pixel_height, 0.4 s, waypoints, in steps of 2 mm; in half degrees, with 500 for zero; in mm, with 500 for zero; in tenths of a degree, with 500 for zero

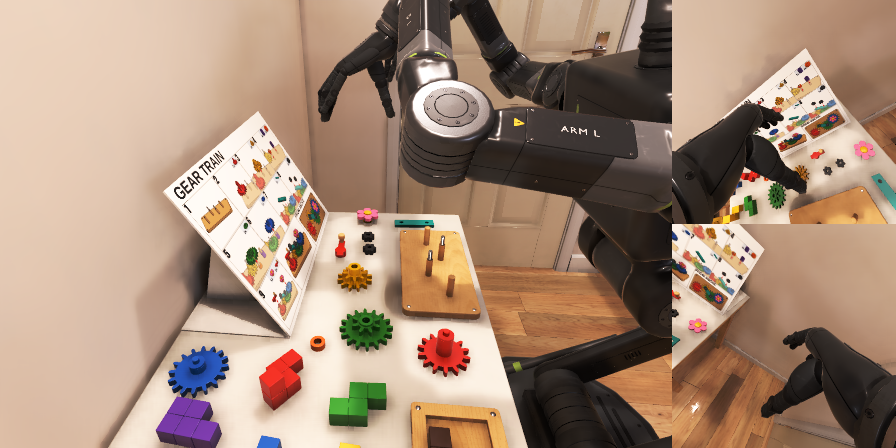R 189 186 1060, 0 100 0, -100 0 9, 96, tips 15 -12 123, 24 105 124, 6 106 125, -10 39 71, -22 39 65. L 34 188 735, 0 100 0, 100 0 -9, 96, tips 15 12 123, 21 -106 124, 4 -106 125, -13 -107 122, -28 -104 102. Base. Camera 1235, -2 50 86, 100 4 0

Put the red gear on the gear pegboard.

R409085514501491499500t500500500i499500500m500500500r500501496l500500494 L357111523500500500500 B500500500
